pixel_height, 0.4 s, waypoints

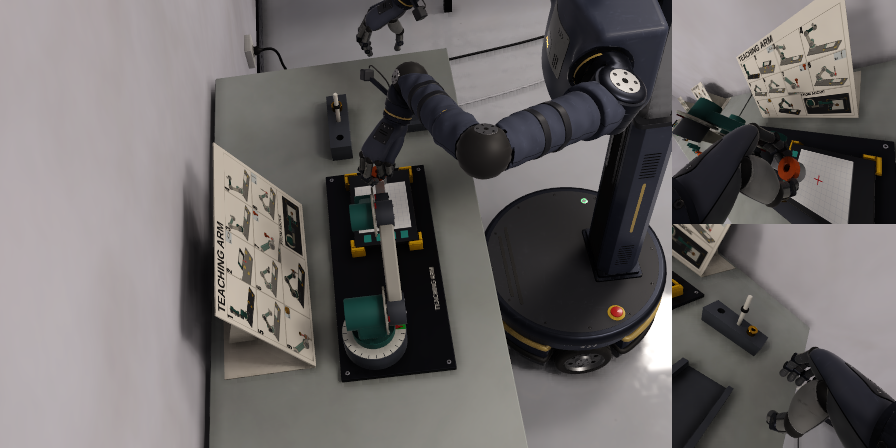R -58 1495 1573, 0 100 -1, -100 0 -7, 52, tips 15 13 124, 21 80 126, 4 80 125, -12 81 122, -28 82 109. L -78 1454 1158, 0 100 -1, 65 1 76, 29, tips 15 -24 125, 24 -68 126, 7 -68 126, -10 -40 66, -22 -39 59. Base. Camera 1625, -9 81 57, 99 12 0

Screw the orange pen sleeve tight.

R382047131500500500499t501499500i500499500m500499500r500500500l500500500 L378170171500569499483t501487497i499509498m500506498r500500497l501500497 B500500500
